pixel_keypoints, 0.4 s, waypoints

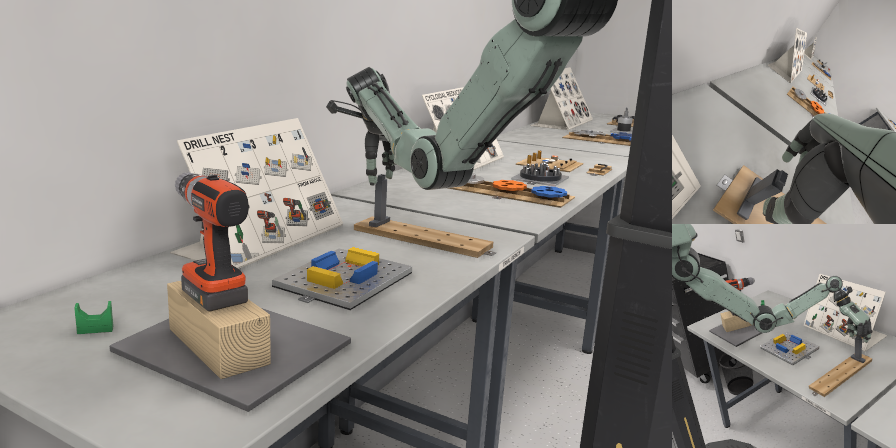R 114 -123 1731, -2 95 30, 56 -24 79, 38, tips 20 17 149, 20 95 150, 8 53 89, -13 49 80. Base. Camera 527, 2 -95 -30

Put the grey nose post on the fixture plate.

R546364502540436507548432497t500515500i501482500m500500500r500500499 B500500500
